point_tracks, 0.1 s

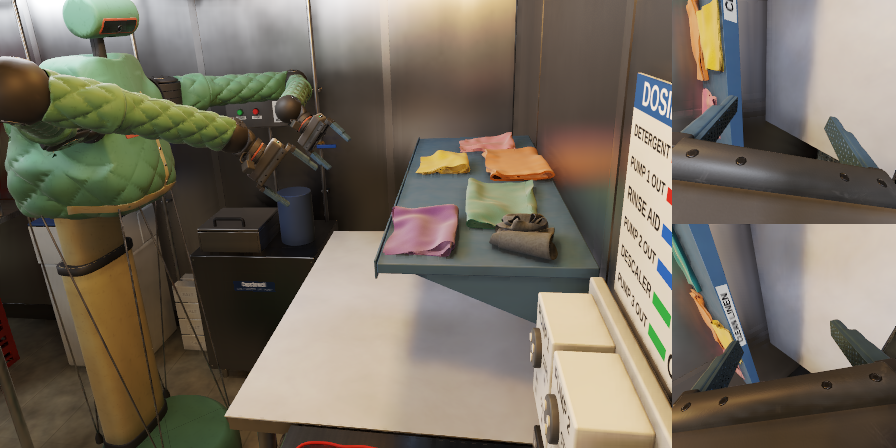R -94 -101 1397, 79 57 23, -61 75 25, 110. L 2 -224 1706, 73 67 -13, -51 66 56, 110. Base. Camera 1646, -8 -94 -34
0: (259.3, 155.4, 1.370)
1: (313.3, 163.4, 1.381)
2: (283.2, 202.7, 1.413)
10: (307.8, 126.3, 1.721)
11: (325.4, 166.2, 1.742)
12: (346.6, 135.6, 1.670)
base: (0.000, 0.000, 0.000)

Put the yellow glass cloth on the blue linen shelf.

0: (255.5, 156.2, 1.368)
1: (309.6, 164.5, 1.379)
2: (279.3, 203.7, 1.411)
10: (305.9, 126.4, 1.725)
11: (323.3, 166.2, 1.747)
12: (344.8, 135.9, 1.676)
